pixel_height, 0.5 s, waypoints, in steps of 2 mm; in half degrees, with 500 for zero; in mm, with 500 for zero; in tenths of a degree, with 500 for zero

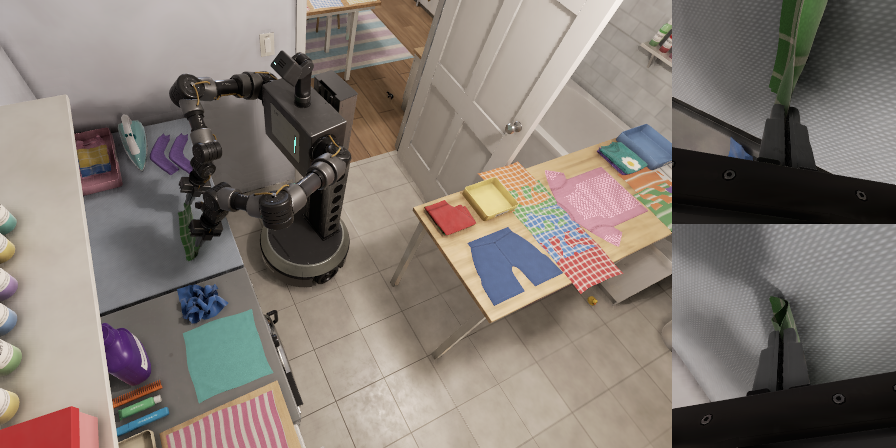R -492 1312 964, -42 89 -17, 83 45 33, 2. L -412 1312 765, -42 89 -17, 83 45 33, 2. Base. Camera 2238, 8 83 56, 100 -9 0

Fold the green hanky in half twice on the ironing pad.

R189200461499500502501 L199242461499500502501 B500500500
